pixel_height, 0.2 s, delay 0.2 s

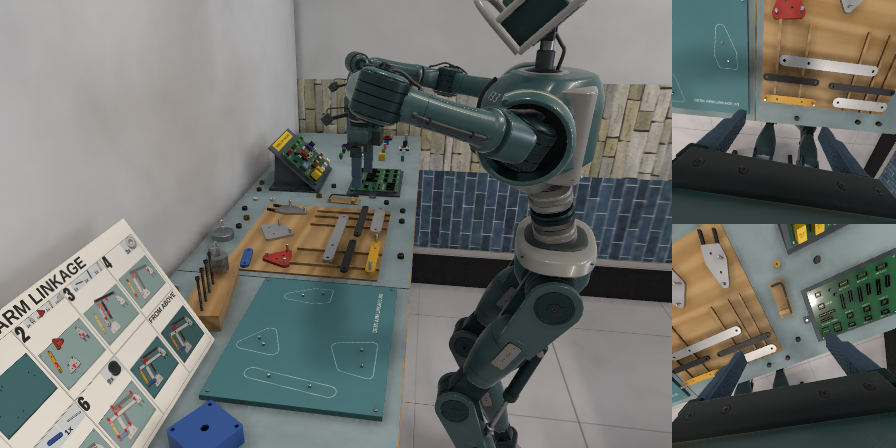R 60 412 1569, 0 100 0, 34 0 94, 110. L 59 404 1152, 0 100 0, 29 0 96, 101. Base. Camera 652, 0 42 91, 100 1 0

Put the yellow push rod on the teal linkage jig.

L364190204500452500442
